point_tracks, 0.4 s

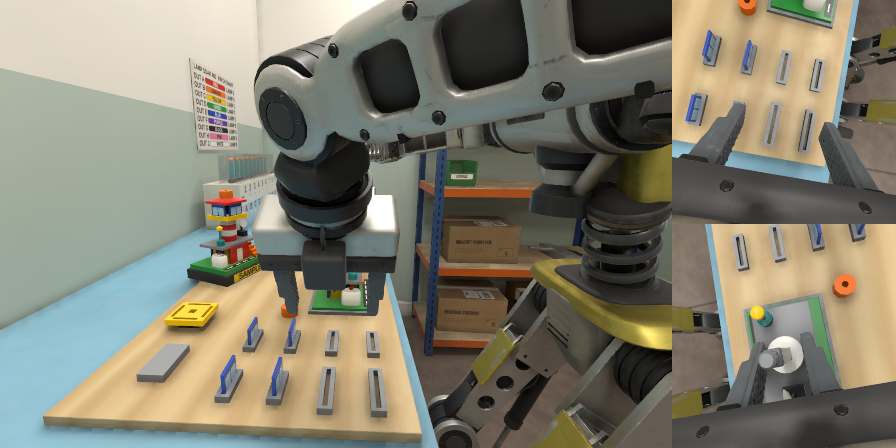R 14 53 586, -3 95 -30, -100 -2 4, 32. L -4 79 340, 3 74 67, 100 1 -5, 72. Base. Camera 274, 0 -98 -22
0: (344.5, 190.5, 0.623)
1: (357.8, 253.1, 0.585)
2: (328.4, 252.5, 0.587)
10: (325.5, 210.6, 0.259)
11: (375.9, 300.5, 0.337)
12: (287.0, 298.4, 0.343)
base: (0.000, 0.000, 0.000)

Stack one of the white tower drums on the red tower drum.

0: (344.6, 191.7, 0.623)
1: (361.3, 254.3, 0.586)
2: (326.4, 253.9, 0.589)
10: (325.6, 210.5, 0.259)
11: (375.8, 300.4, 0.338)
12: (287.0, 298.2, 0.343)
